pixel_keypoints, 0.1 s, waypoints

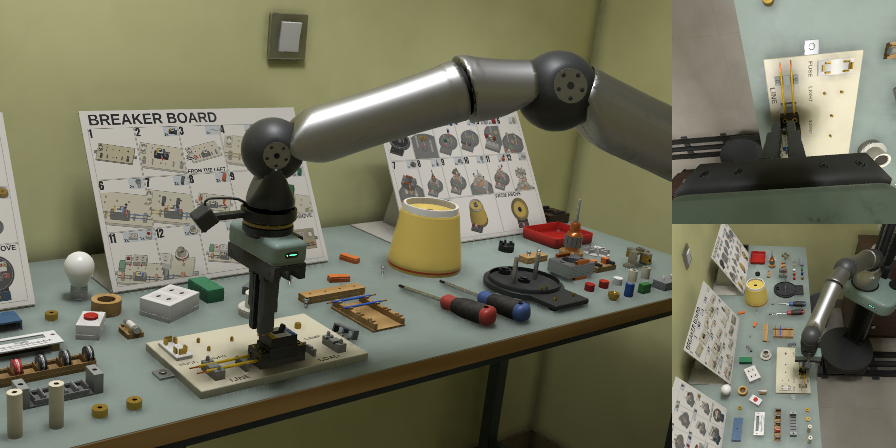R -95 124 1104, -9 96 27, -59 -27 76, 8. Camera 500, 9 -96 -27

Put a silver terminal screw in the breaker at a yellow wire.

R430527506429664507419654504
